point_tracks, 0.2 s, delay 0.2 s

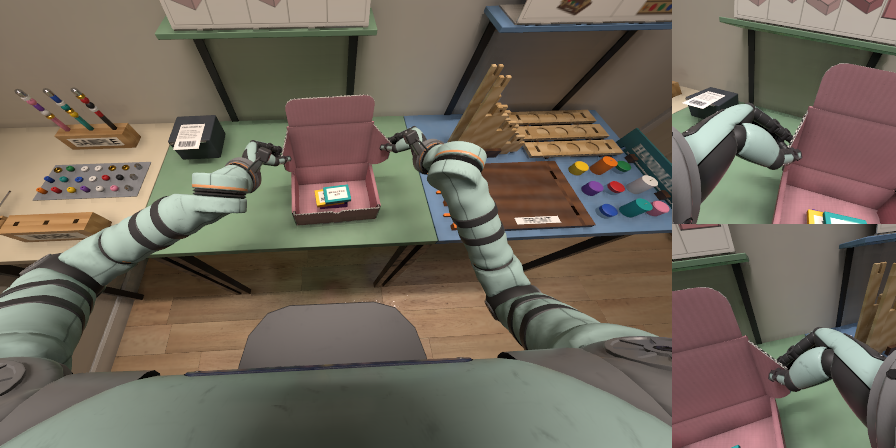R 118 -186 530, -69 -7 72, 49 -78 39, 0, tips 14 32 104, 18 41 105, 3 39 105. L -120 -155 510, 64 -17 75, 60 71 -35, 7, tips 15 -27 105, 18 -49 107, 4 -44 105. Base. Camera 545, 1 -45 -89
0: (436.4, 133.1, 0.444)
1: (383.3, 147.1, 0.526)
2: (386.7, 141.6, 0.534)
3: (0.014, 0.032, 0.104)
4: (0.018, 0.041, 0.105)
5: (0.003, 0.039, 0.105)
10: (229.9, 151.3, 0.421)
11: (285.3, 158.5, 0.506)
12: (279.1, 151.3, 0.515)
13: (0.015, -0.027, 0.105)
14: (0.018, -0.049, 0.107)
15: (0.004, -0.044, 0.105)
base: (0.000, 0.000, 0.000)

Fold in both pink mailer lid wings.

0: (434.2, 134.0, 0.447)
1: (381.5, 148.0, 0.529)
2: (384.8, 142.6, 0.537)
3: (0.018, 0.067, 0.083)
4: (0.014, 0.015, 0.089)
5: (0.005, 0.029, 0.098)
10: (240.6, 153.0, 0.419)
11: (299.9, 167.3, 0.494)
12: (285.1, 148.3, 0.519)
13: (0.012, -0.003, 0.103)
14: (0.017, -0.074, 0.102)
15: (0.004, -0.065, 0.105)
